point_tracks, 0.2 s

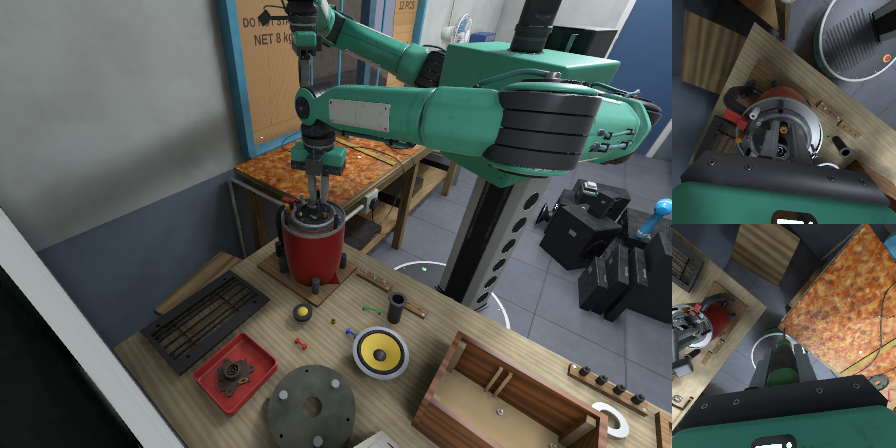R -85 -377 815, -3 79 61, -22 -60 77, 29. L -41 -65 711, -4 79 61, 97 17 -17, 15. Base. Camera 602, 4 -79 -61
0: (302.0, 29.5, 0.742)
1: (304.7, 84.7, 0.796)
2: (302.1, 80.1, 0.834)
10: (317.7, 146.7, 0.639)
11: (324.9, 196.5, 0.708)
12: (310.4, 194.1, 0.714)
base: (0.000, 0.000, 0.000)

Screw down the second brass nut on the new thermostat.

0: (302.0, 29.4, 0.741)
1: (303.9, 83.2, 0.807)
2: (302.9, 81.3, 0.823)
10: (316.9, 148.0, 0.641)
11: (324.4, 195.8, 0.717)
12: (309.6, 197.0, 0.710)
